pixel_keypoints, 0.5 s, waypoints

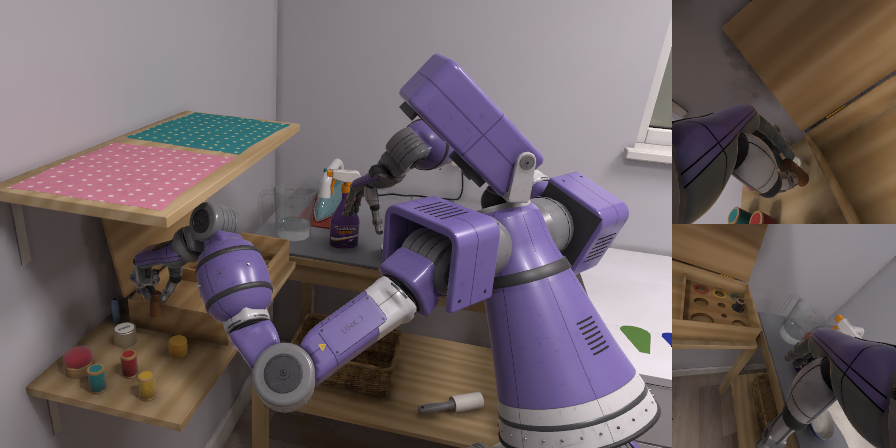R 62 -9 1275, -6 92 40, -58 -35 73, 96, tips 15 -12 123, 21 106 124, 4 106 125, -13 107 122. L -346 133 1061, -23 88 42, 94 30 -12, 13, tips 15 -32 124, 24 -61 125, 6 -60 125, -10 -42 56. Base. Camera 676, 6 -92 -40

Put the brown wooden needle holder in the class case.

R530419500 L356492558350570558340565556t501490497i499505499m500503499r500500500 B500500500
